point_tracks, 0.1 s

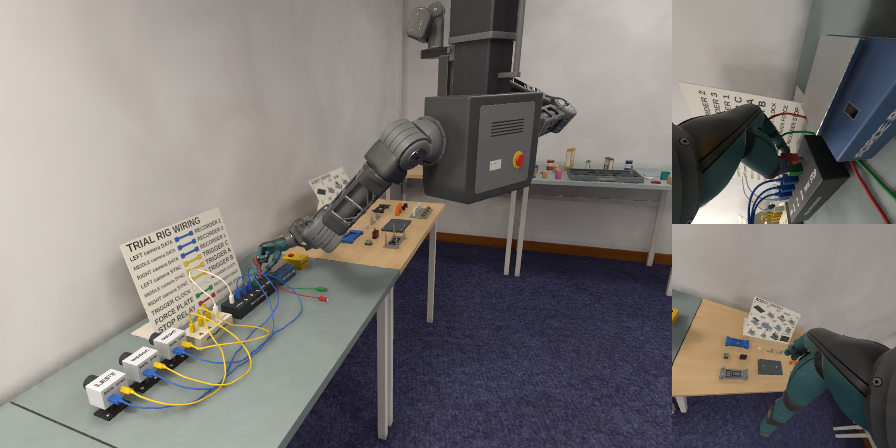R 436 -408 1642, 4 95 30, -60 -22 77, 96, tips 15 -12 123, 21 106 124, 4 106 125, -13 107 122. L -268 168 1479, -35 84 -42, 91 19 -36, 1, tips 12 -35 124, 17 -57 126, 6 -45 63, -10 -43 56. Base. Camera 681, -4 -95 -30
0: (445.3, 89.5, 1.605)
1: (455.9, 121.4, 1.597)
2: (432.6, 120.5, 1.686)
3: (0.015, -0.012, 0.123)
4: (0.021, 0.106, 0.124)
5: (0.004, 0.106, 0.125)
6: (-0.013, 0.107, 0.122)
10: (274.2, 241.1, 1.530)
11: (263.1, 270.4, 1.475)
12: (258.1, 269.0, 1.483)
13: (0.012, -0.035, 0.124)
14: (0.017, -0.057, 0.126)
15: (0.006, -0.045, 0.063)
16: (-0.010, -0.043, 0.056)
base: (0.000, 0.000, 0.000)

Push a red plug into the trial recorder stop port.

0: (445.2, 89.5, 1.605)
1: (455.9, 121.4, 1.597)
2: (432.6, 120.5, 1.686)
10: (274.7, 240.8, 1.524)
11: (262.9, 270.3, 1.475)
12: (258.2, 268.8, 1.482)
13: (0.014, -0.044, 0.121)
14: (0.018, -0.047, 0.123)
16: (-0.010, -0.042, 0.056)
